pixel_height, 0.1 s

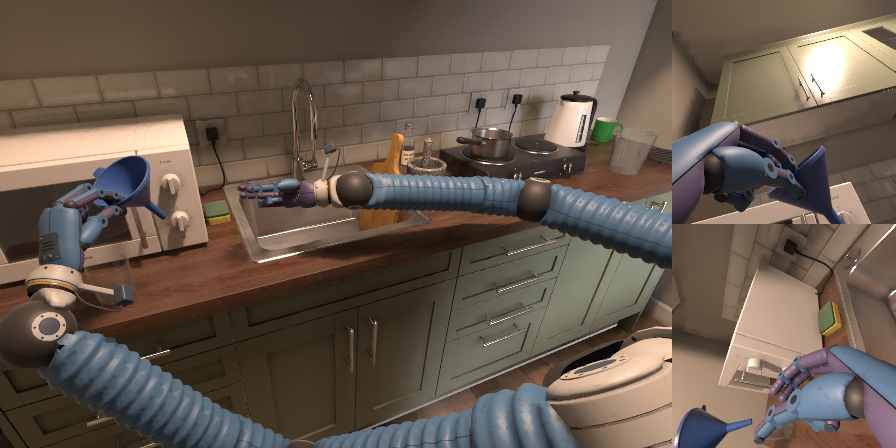R -193 348 763, -82 -22 -53, -57 42 71, 36, tips 15 16 145, 24 67 142, 7 67 142, -9 31 70. L -378 296 581, 13 13 98, 28 94 -17, 0, tips 14 -34 144, 23 -50 142, 6 -49 142, -10 -36 58. Camera 711, 0 49 87, 100 1 0

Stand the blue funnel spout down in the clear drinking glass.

R249190363500500500501t500500500i500500500m500500500r500500500 L105204422483498511499t502484498i498509496m500507496r500500500
